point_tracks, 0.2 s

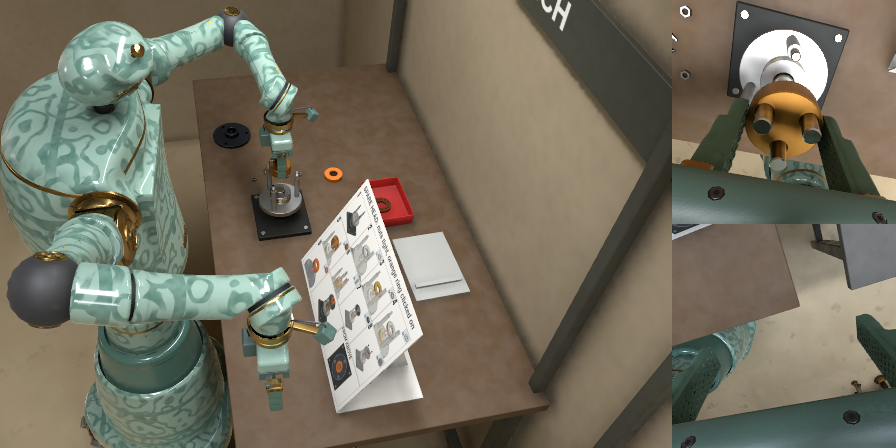R -104 244 1082, -4 67 74, 13 74 -66, 110. L -140 -146 1610, -5 67 74, 21 73 -65, 56. Base. Camera 1290, 5 -67 -74
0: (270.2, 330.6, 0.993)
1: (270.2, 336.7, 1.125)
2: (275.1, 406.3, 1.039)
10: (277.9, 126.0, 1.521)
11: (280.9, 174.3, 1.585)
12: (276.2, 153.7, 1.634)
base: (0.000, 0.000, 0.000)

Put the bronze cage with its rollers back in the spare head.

0: (270.1, 330.6, 0.993)
1: (270.2, 336.7, 1.125)
2: (275.0, 406.3, 1.039)
10: (277.9, 127.6, 1.525)
11: (280.6, 174.3, 1.592)
12: (276.6, 156.5, 1.635)
